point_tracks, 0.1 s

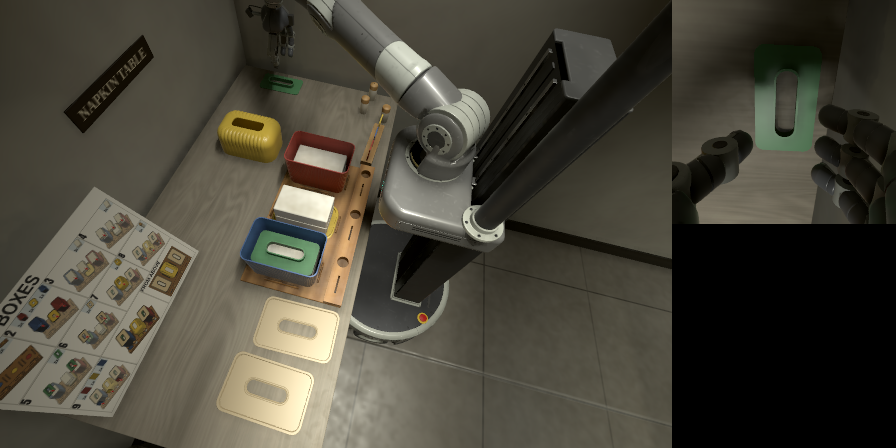R -215 -642 1145, -6 49 87, 23 -84 49, 55, tips 0 -40 176, 30 38 178, 0 38 178, -30 38 178. Base. Camera 836, 7 -48 -88
0: (274.9, 20.7, 1.040)
1: (275.3, 60.3, 1.127)
2: (281.7, 49.0, 1.163)
3: (0.000, -0.040, 0.176)
4: (0.030, 0.038, 0.178)
5: (0.000, 0.038, 0.178)
6: (-0.030, 0.038, 0.178)
base: (0.000, 0.000, 0.000)

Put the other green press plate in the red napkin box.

0: (275.9, 33.2, 1.081)
1: (276.0, 70.4, 1.167)
2: (282.1, 59.1, 1.204)
